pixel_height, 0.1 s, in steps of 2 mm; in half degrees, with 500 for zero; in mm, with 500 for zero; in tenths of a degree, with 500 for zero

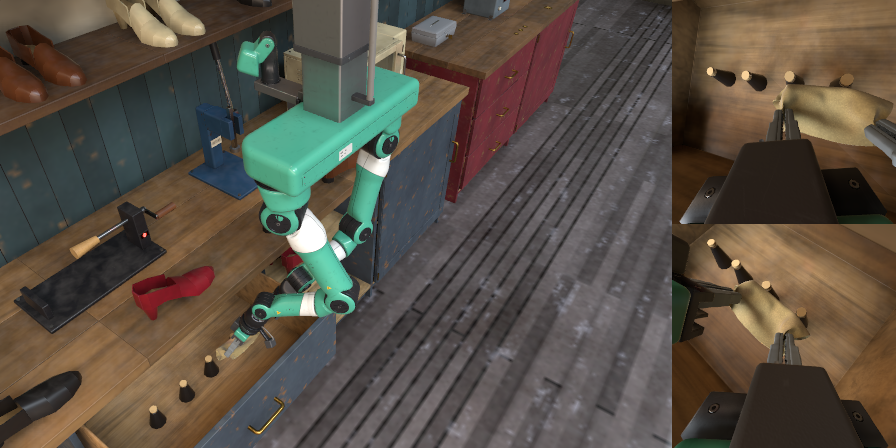R -252 1370 1087, -61 79 -11, -2 12 99, 3. L -321 1370 993, -51 86 -2, 37 24 90, 4. Base. Camera 2139, 0 65 76, 100 0 0

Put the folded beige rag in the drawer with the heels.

R255331371500500500497 L230356371500500500501 B500500500
